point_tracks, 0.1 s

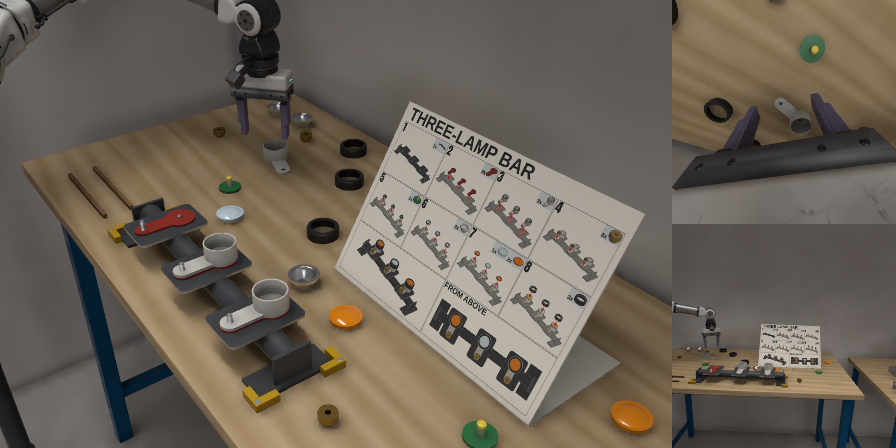R -139 -184 1395, 1 84 54, -97 -13 21, 72. Base. Camera 711, -1 -84 -54
0: (260.2, 70.1, 1.331)
1: (286.5, 131.2, 1.385)
2: (242.0, 126.6, 1.405)
base: (0.000, 0.000, 0.000)

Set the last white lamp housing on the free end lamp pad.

0: (265.8, 67.7, 1.379)
1: (291.7, 125.7, 1.438)
2: (247.2, 123.6, 1.448)
